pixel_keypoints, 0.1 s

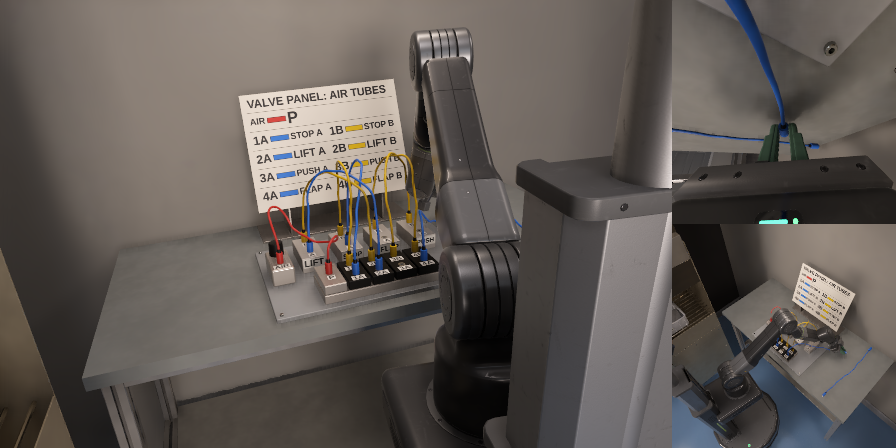R 335 -47 1342, 49 49 72, -74 -21 64, 13. Base. Camera 523, -7 -92 -38

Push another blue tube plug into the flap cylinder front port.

R617428493632470496626468489 B500500500
